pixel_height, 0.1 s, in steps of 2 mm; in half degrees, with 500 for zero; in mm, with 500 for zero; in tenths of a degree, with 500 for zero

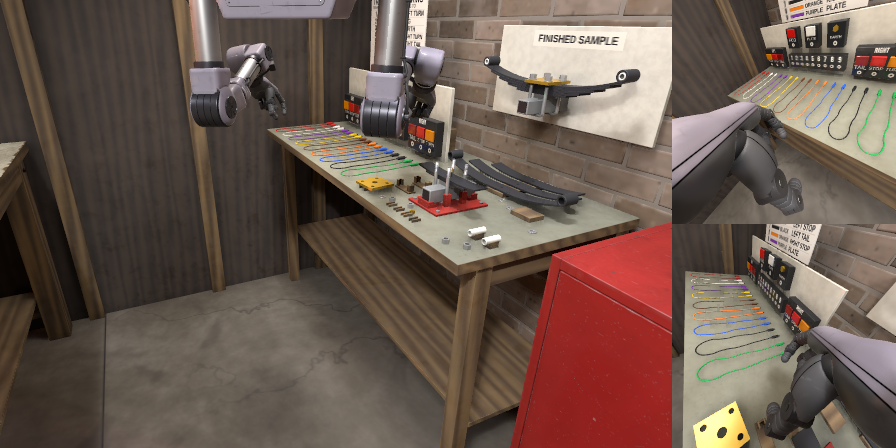R 213 292 1389, -33 94 10, 39 4 92, 39, tips 15 9 116, 24 83 118, 5 43 74, -11 40 66, -27 38 59. L -190 293 1508, 33 94 -9, -15 -5 -99, 39, tips 16 -9 117, 24 -83 118, 5 -43 75, -11 -40 66, -27 -38 60. Base. Camera 1353, 0 41 91, 100 1 0

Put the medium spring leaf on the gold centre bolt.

R405122530500500500499t500501500i500500500m500500500r500500500l500500500 L278115530500500500500t500500500i500500500m500500500r500500500l500500500 B520485428
